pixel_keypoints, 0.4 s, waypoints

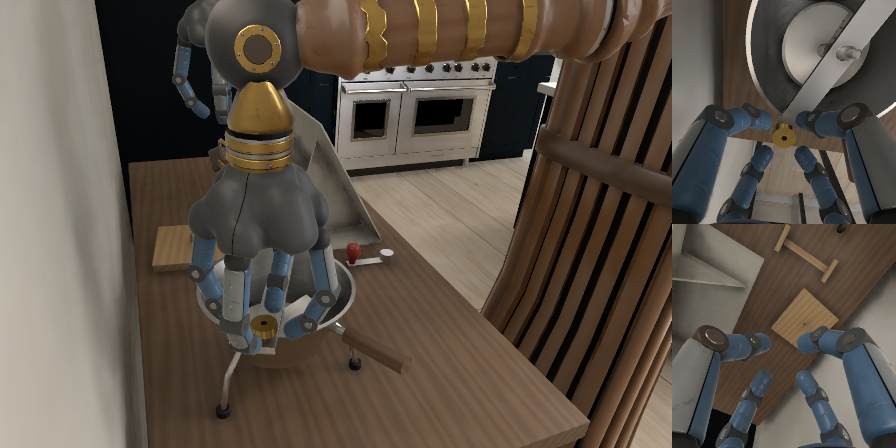R -196 -203 855, -5 88 47, -99 2 -15, 50, tips 0 -35 179, 34 0 179, 0 35 179, -34 0 179. L -78 101 526, -6 88 47, 23 -45 86, 46, tips 0 32 178, 32 0 179, 0 -33 179, -33 0 178. Camera 508, 6 -88 -47

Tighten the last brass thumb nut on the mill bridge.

R384218500410327500366326499t500499500i500500500m500499500r500500500 L425491502414613492440664509t500500500i499500499m500500500r500500500
